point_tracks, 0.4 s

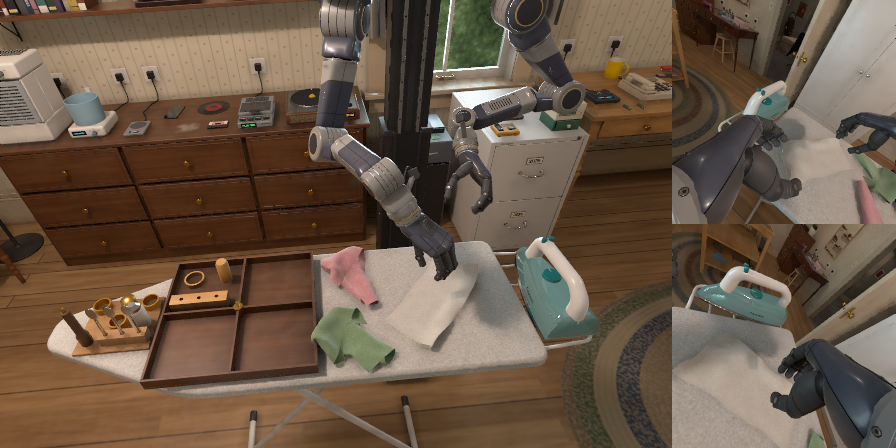R 216 91 897, 8 77 63, 86 26 -44, 30, tips 15 24 125, 21 69 125, 4 69 126, -13 70 122, -28 71 109. L 322 -60 1024, -53 84 -11, -78 -43 44, 60, tips 15 -9 124, 21 -84 125, 4 -85 126, -12 -85 122, -28 -87 109. Base. Camera 1649, -5 -77 -64
0: (435.5, 222.3, 0.822)
1: (421.0, 260.4, 0.908)
2: (442.5, 267.3, 0.886)
3: (0.015, 0.024, 0.125)
4: (0.021, 0.069, 0.125)
5: (0.004, 0.069, 0.126)
6: (-0.013, 0.070, 0.122)
7: (-0.028, 0.071, 0.109)
10: (484.0, 160.7, 1.037)
11: (446.8, 193.2, 1.041)
12: (475.7, 206.0, 1.006)
13: (0.015, -0.009, 0.124)
14: (0.021, -0.084, 0.125)
15: (0.004, -0.085, 0.126)
16: (-0.012, -0.085, 0.122)
17: (-0.028, -0.087, 0.109)
base: (0.000, 0.000, 0.000)

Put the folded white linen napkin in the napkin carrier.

0: (468.9, 218.0, 0.835)
1: (442.0, 252.8, 0.923)
2: (462.9, 262.0, 0.907)
3: (0.015, 0.024, 0.124)
7: (-0.028, 0.072, 0.109)
10: (487.5, 164.4, 1.045)
11: (448.8, 195.1, 1.055)
12: (476.1, 208.5, 1.014)
13: (0.015, -0.010, 0.124)
15: (0.004, -0.084, 0.126)
17: (-0.027, -0.086, 0.109)
